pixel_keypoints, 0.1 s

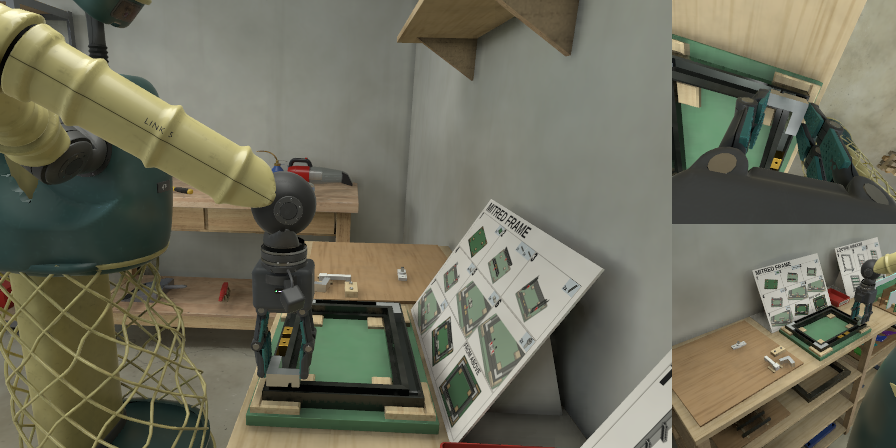R -75 197 638, -2 97 25, -100 -3 3, 47. Camera 1294, 3 -97 -25

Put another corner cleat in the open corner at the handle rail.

R447586502468701502428699501
